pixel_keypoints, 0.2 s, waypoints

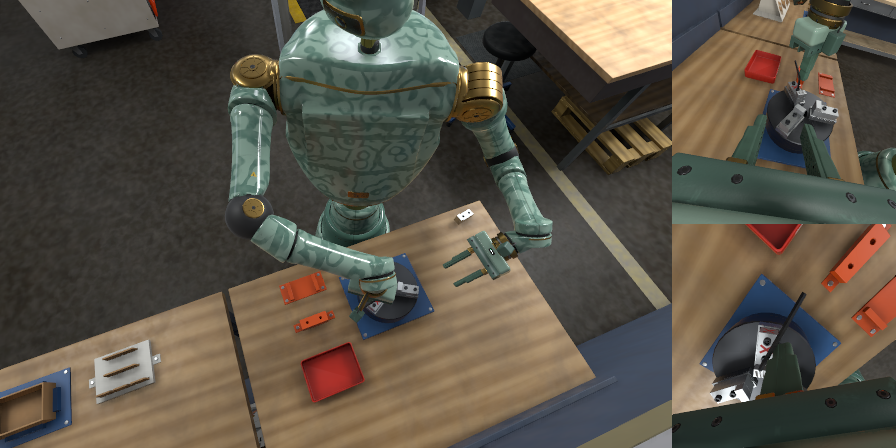R 89 198 909, 1 44 90, -96 -25 13, 0. L 300 127 865, -80 52 30, -38 -82 42, 42. Base. Camera 1029, -1 -45 -89

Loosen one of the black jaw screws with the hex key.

R543603487543623487533616490 L659538500610559498621587502 B500500500
